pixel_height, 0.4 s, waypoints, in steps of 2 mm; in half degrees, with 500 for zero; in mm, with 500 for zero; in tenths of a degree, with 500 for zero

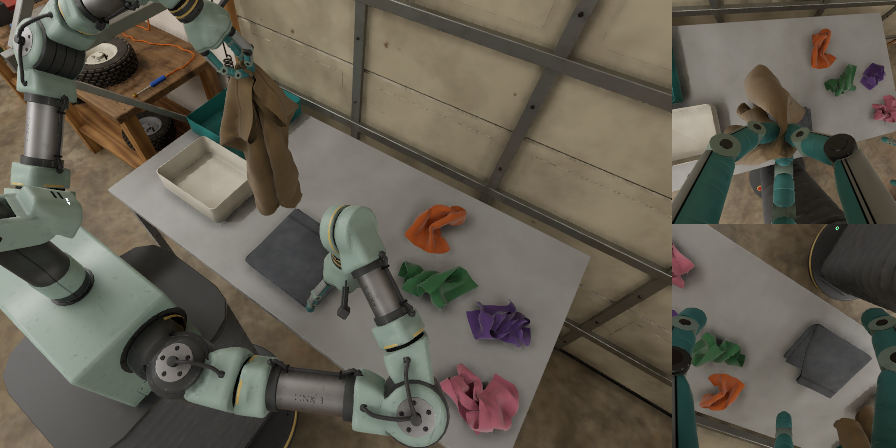R 19 741 328, 0 100 0, -81 0 58, 142, tips 0 -82 147, 71 41 147, -71 41 147. L -194 480 730, 46 87 18, 87 -39 -30, 4, tips 0 7 147, 9 -7 148, -9 -5 148. Base. Camera 1959, 0 83 56, 100 0 0

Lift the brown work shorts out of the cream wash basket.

R347291608500500500500 L246066740500500501546t500466473i459525457m541523457 B500500500
